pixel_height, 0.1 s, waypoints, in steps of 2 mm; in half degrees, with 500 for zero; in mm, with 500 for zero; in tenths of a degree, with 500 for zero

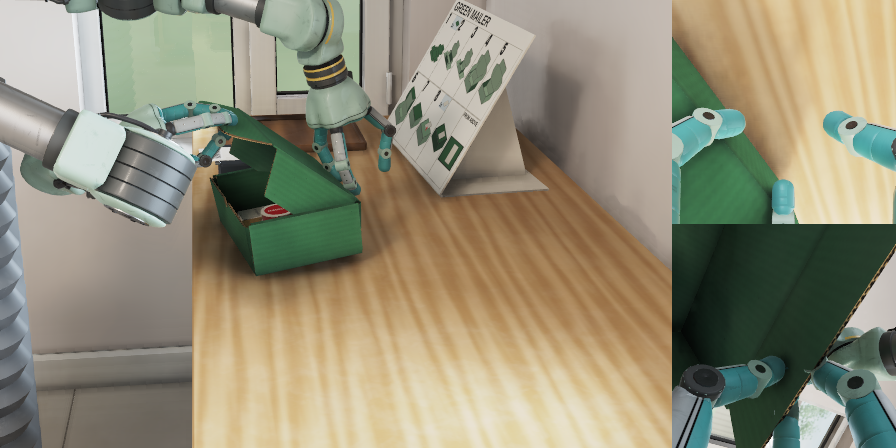R -152 381 1448, 90 -9 42, -9 -100 -4, 0, tips 0 -8 144, 6 6 146, -4 5 146. L 32 474 1515, 29 95 10, 90 -30 30, 63, tips 0 40 146, 35 -19 147, -34 -20 146. Base. Camera 1355, 0 34 94, 100 0 0

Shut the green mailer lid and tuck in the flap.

R229124486501501497531t500522486i471481474m529481472 L357178437500501500501t500500500i500499500m499500501 B500499501
